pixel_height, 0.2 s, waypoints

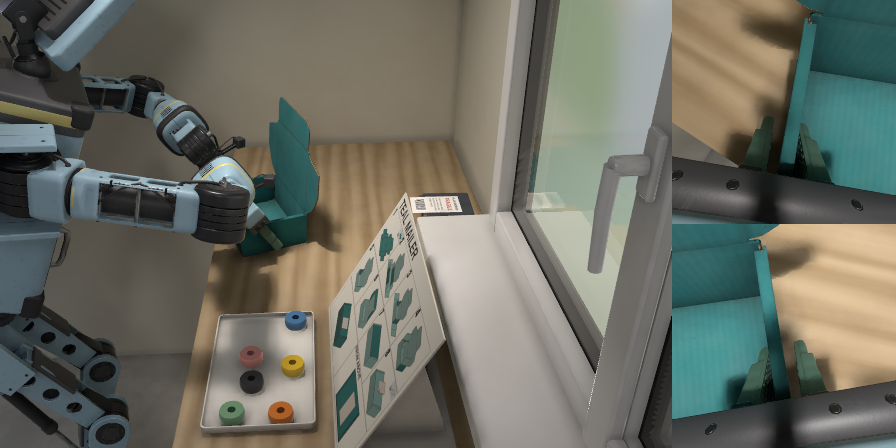R -162 853 1370, 52 85 10, 41 -15 -90, 24. L -257 853 1591, 43 85 30, 37 14 -92, 23. Base. Camera 876, -1 51 86, 100 2 0

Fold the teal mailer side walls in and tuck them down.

R275244014508502499488 L244200012496497494485 B500500500
